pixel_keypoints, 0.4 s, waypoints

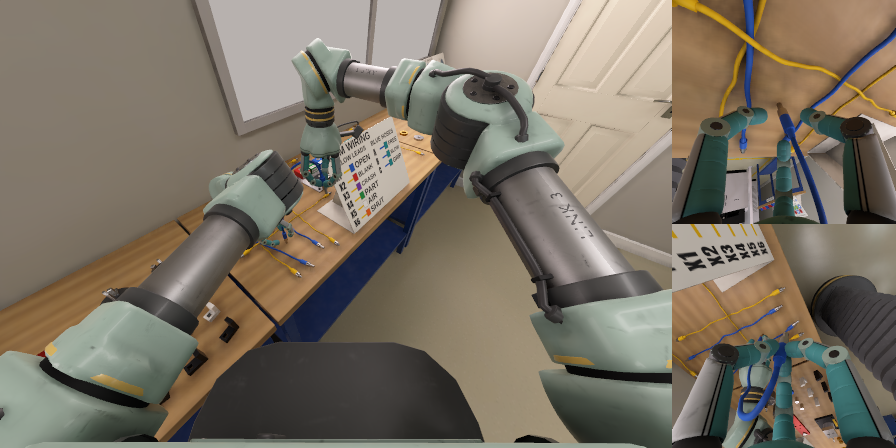R -33 -108 572, 0 69 72, -14 71 -69, 7, tips 0 -15 144, 8 5 142, -8 5 142. L -183 35 758, 39 53 76, -31 -70 64, 44, tips 0 30 147, 26 -15 147, -26 -15 146. Base. Head 0 46. Camera 622, 0 -69 -72

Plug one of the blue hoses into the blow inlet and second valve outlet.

R484367499487429507485442492t500527481i475481476m521480481 L426487515447509503449522524t500490500i491505500m508505500 B500500500
